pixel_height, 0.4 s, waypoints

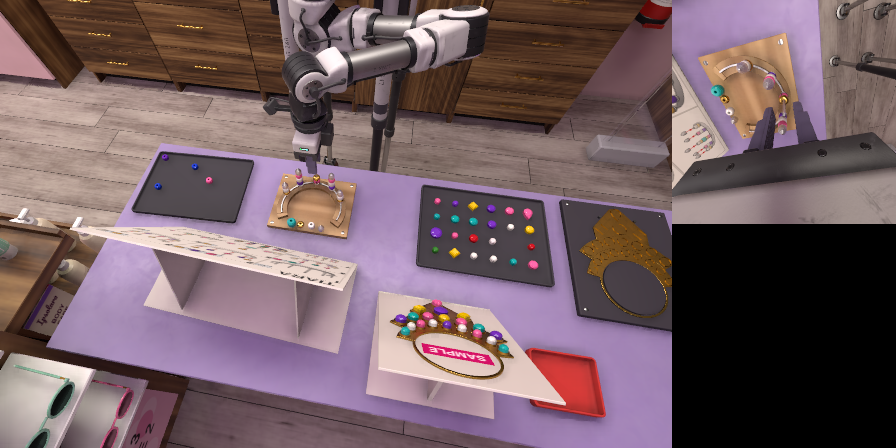R -59 614 508, 0 100 0, 18 0 98, 26. Base. Camera 714, -1 87 49, 100 1 0

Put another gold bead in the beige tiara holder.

R314173058501500500500
